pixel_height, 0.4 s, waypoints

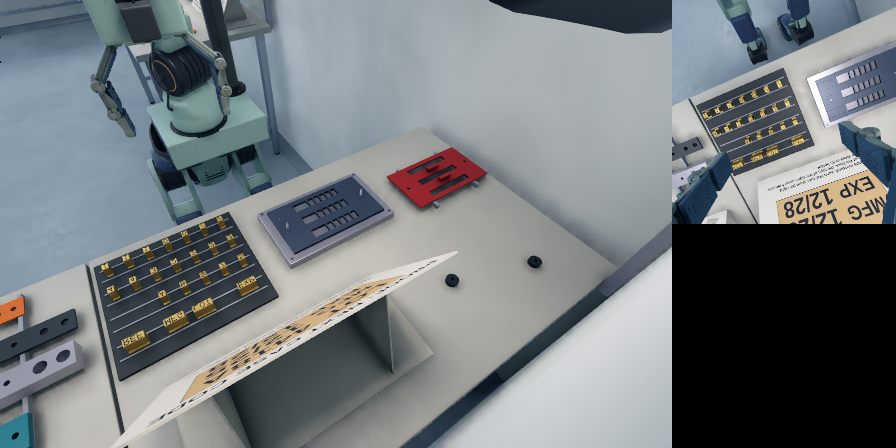R -234 294 460, 0 100 0, 91 0 42, 125. Base. Camera 618, 1 76 65, 100 -1 0

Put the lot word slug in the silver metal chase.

R182171257499541500440 B500500500
